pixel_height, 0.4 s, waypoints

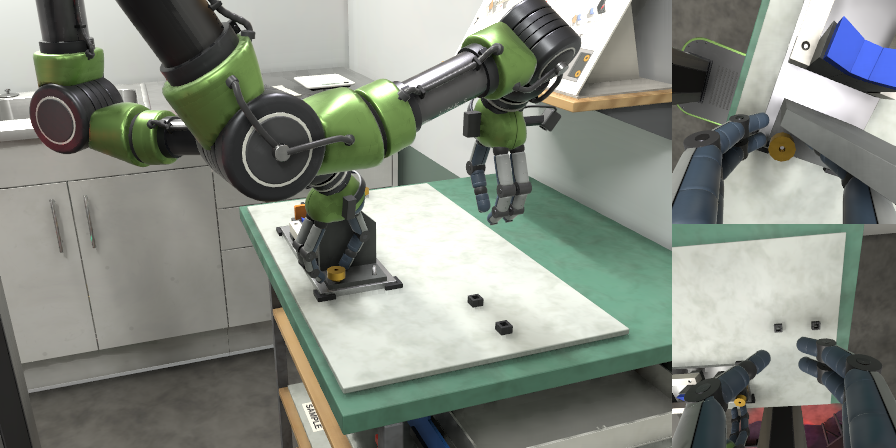R 200 323 851, 0 100 0, 31 0 -95, 27, tips 0 -23 145, 12 21 146, -12 22 146. L -21 438 927, -9 98 15, 85 0 53, 32, tips 0 25 146, 12 -23 146, -12 -25 147. Base. Camera 487, -1 37 93, 100 3 0

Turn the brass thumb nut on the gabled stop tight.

R492206164500500500499t500500500i500500500m500499500 L340275048500500500499t500500500i500500501m500503499 B500500500
